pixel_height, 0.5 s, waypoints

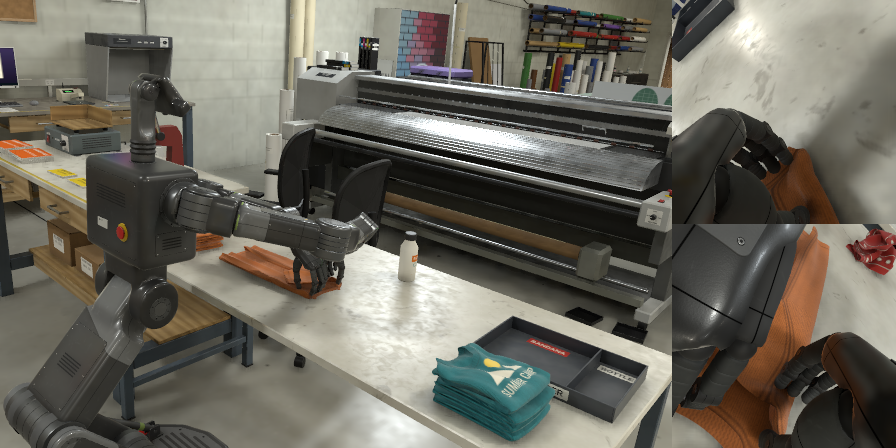R 33 757 1759, 0 100 0, -70 1 71, 39, tips 15 20 124, 21 74 126, 4 74 125, -12 74 122, -28 77 109. L -46 757 1667, 0 100 0, -79 0 61, 40, tips 15 -19 124, 21 -74 125, 4 -74 125, -12 -75 122, -27 -77 109. Base. Camera 778, 2 31 95, 100 -6 0

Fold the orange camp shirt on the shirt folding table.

R331279014500500500501t500500500i500501500m500499500r500500500l500500500 L305290013500500500501t500500500i500499500m500500500r500499500l500500500 B500500500
